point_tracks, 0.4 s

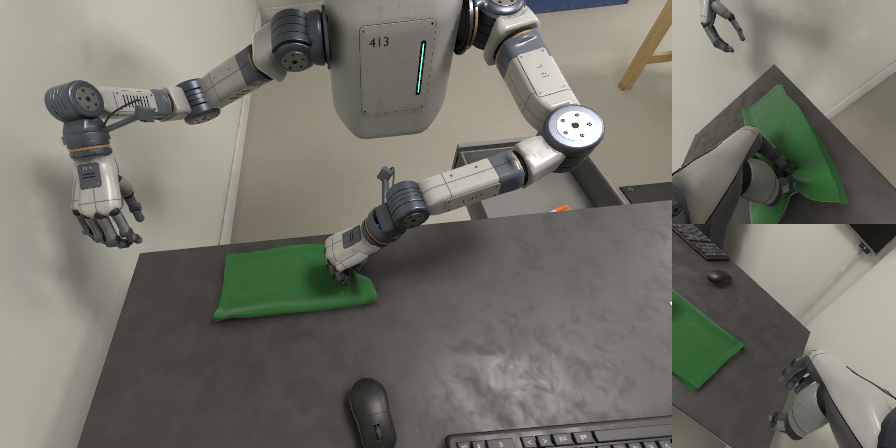R -366 5 655, 8 61 79, 15 78 -61, 36, tips 15 21 124, 21 72 125, 4 72 125, -12 73 122, -27 75 109. L 23 88 737, 7 62 78, 100 -10 -2, 2, tips 15 -33 125, 22 -49 125, 8 -50 125, -13 -47 122, -28 -48 109. Camera 790, -8 -61 -79
0: (94.9, 179.7, 0.561)
1: (137.5, 214.3, 0.673)
2: (131.5, 238.3, 0.638)
3: (0.015, 0.021, 0.124)
4: (0.021, 0.072, 0.125)
5: (0.004, 0.072, 0.125)
6: (-0.012, 0.073, 0.122)
7: (-0.027, 0.075, 0.109)
10: (343.0, 230.8, 0.643)
11: (351.4, 265.3, 0.736)
12: (341.0, 266.3, 0.737)
13: (0.015, -0.033, 0.125)
14: (0.022, -0.049, 0.125)
15: (0.008, -0.050, 0.125)
16: (-0.013, -0.047, 0.122)
17: (-0.028, -0.048, 0.109)

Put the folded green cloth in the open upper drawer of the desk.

0: (94.9, 179.9, 0.561)
1: (137.5, 214.3, 0.673)
2: (131.5, 238.5, 0.638)
4: (0.021, 0.073, 0.125)
10: (342.7, 230.1, 0.641)
11: (351.0, 264.7, 0.735)
12: (341.3, 265.6, 0.736)
13: (0.021, -0.079, 0.098)
14: (0.018, -0.023, 0.110)
15: (0.005, -0.037, 0.118)
